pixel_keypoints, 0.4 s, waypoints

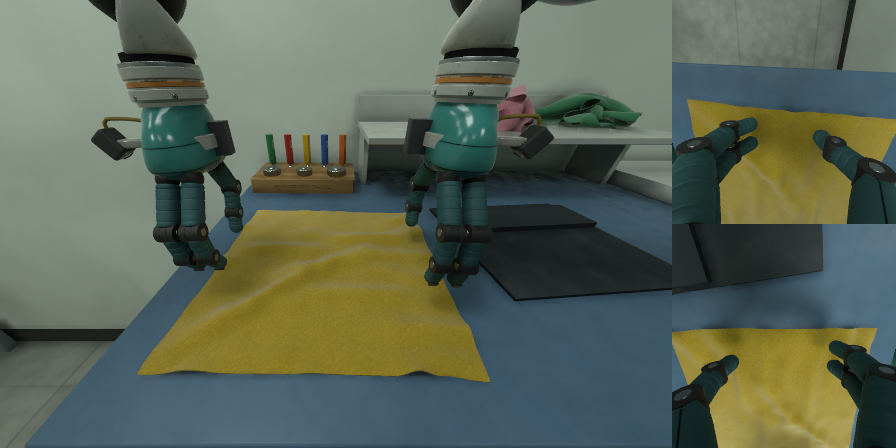R 110 19 271, -3 87 50, -1 50 -87, 98, tips 0 -59 145, 12 57 147, -12 56 146. L -141 18 278, 4 86 50, 1 -50 86, 61, tips 0 41 146, 12 -37 147, -12 -37 147. Base. Head 0 31. Camera 1056, 0 -85 -52

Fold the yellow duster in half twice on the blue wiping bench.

R616363555578488502602547602t500510500i500483500m500481500 L355367552400494516378536576t500495500i500509500m500509500 B500500500 E500499
